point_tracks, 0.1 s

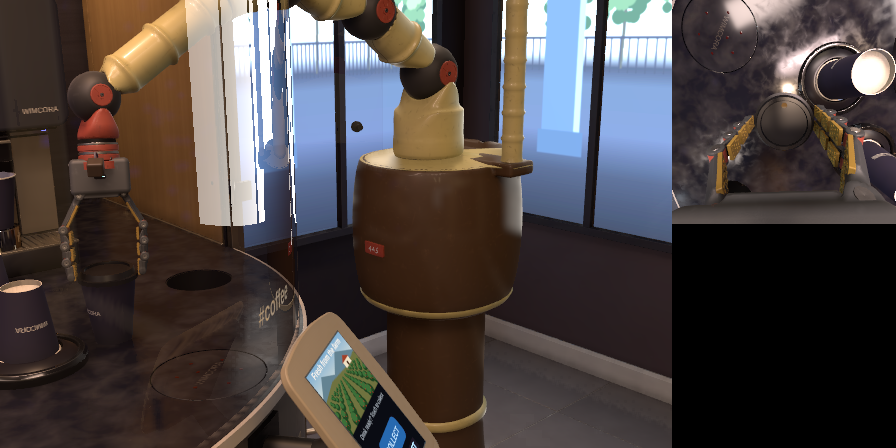R -374 73 1241, 5 100 8, -96 7 -26, 96. Camera 1435, -2 -97 -25
0: (100.9, 194.1, 1.231)
1: (142.7, 264.5, 1.256)
2: (69.0, 270.4, 1.226)

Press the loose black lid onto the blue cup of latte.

0: (101.1, 194.2, 1.231)
1: (139.9, 264.9, 1.255)
2: (72.3, 270.2, 1.228)
